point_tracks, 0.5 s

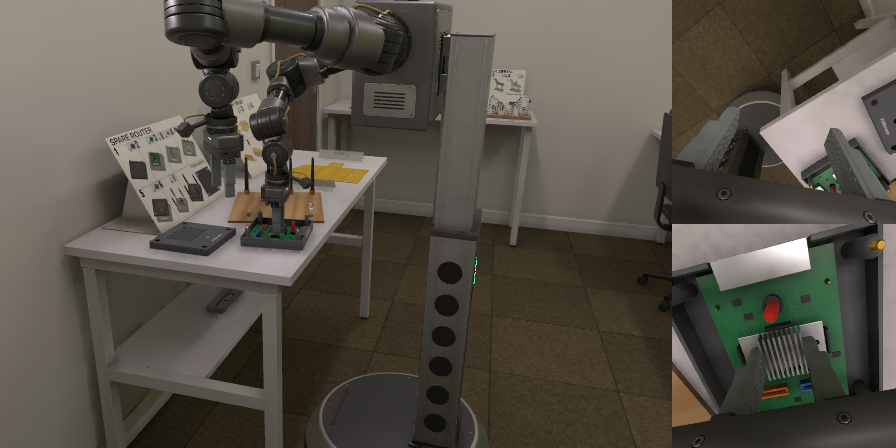R -160 3 1621, -2 94 34, -13 33 -93, 35. L -247 -83 1267, -3 94 34, -48 -31 82, 80. Base. Camera 596, 2 -94 -34
0: (277.1, 182.8, 1.580)
1: (279.8, 220.9, 1.646)
2: (275.4, 227.6, 1.595)
10: (220.0, 130.5, 1.227)
11: (214.9, 179.5, 1.308)
12: (229.5, 191.2, 1.226)
base: (0.000, 0.000, 0.000)

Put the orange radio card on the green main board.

0: (277.1, 180.3, 1.579)
1: (280.1, 217.9, 1.651)
2: (275.2, 225.7, 1.590)
10: (219.9, 130.5, 1.227)
11: (214.8, 179.5, 1.308)
12: (229.4, 191.3, 1.226)
